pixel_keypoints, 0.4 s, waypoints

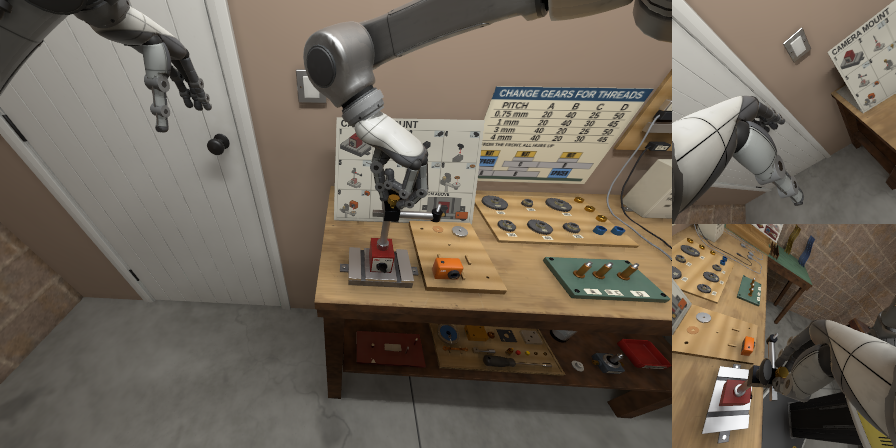R 104 -50 455, 0 77 64, 88 30 -36, 16, tips 16 35 134, 26 66 135, 7 68 135, -11 44 69. L -262 -195 436, 0 77 64, -5 64 -77, 104, tips 9 10 133, 25 -112 135, 7 -113 135, -11 -113 131. Base. Camera 484, 0 -77 -64

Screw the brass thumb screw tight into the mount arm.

R568358491549458476565456512t500502500i500499500m500497500r500499502 L318201500330350500366318500 B500500500
